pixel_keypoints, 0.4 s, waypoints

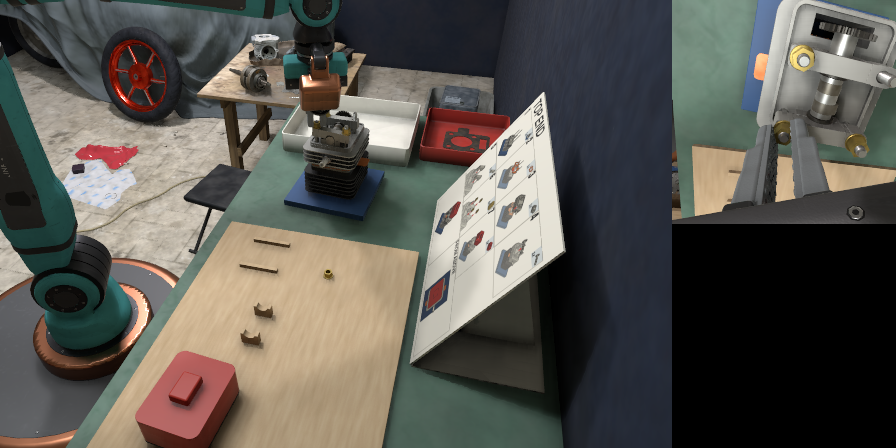R -37 -200 1007, 0 78 63, 99 -8 10, 12. Camera 1442, 0 -77 -63

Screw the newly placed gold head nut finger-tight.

R478251501475338510484347491
